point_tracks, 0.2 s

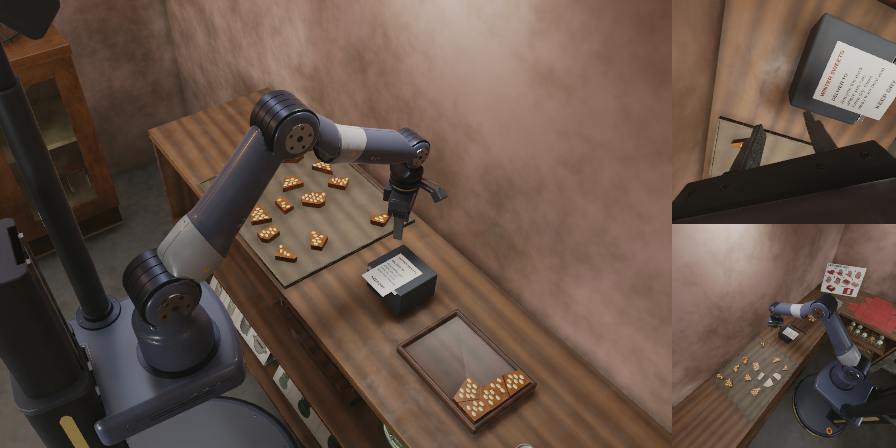R 153 4 1454, 0 72 69, -32 65 -69, 53. Base. Camera 1130, 0 -72 -69
0: (404.3, 185.2, 1.371)
1: (404.2, 214.6, 1.479)
2: (396.4, 235.0, 1.429)
base: (0.000, 0.000, 0.000)

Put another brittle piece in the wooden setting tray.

0: (398.6, 176.7, 1.397)
1: (396.7, 205.4, 1.506)
2: (393.5, 226.1, 1.455)
